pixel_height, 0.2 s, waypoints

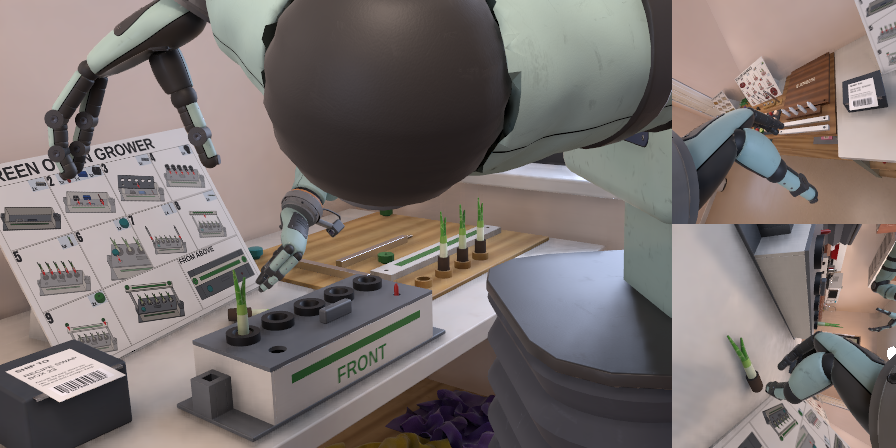R -125 364 1104, -67 73 -14, 19 -1 -98, 12, tips 13 22 104, 13 56 105, 5 37 62. L -146 86 561, 0 100 0, 100 0 3, 81, tips 13 10 103, 18 -89 104, 3 -90 105. Base. Camera 421, -1 25 97, 100 5 0

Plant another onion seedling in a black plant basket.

R262284052500494507499t500500500i500501500m500500500 L139157334500500500500 B500500500
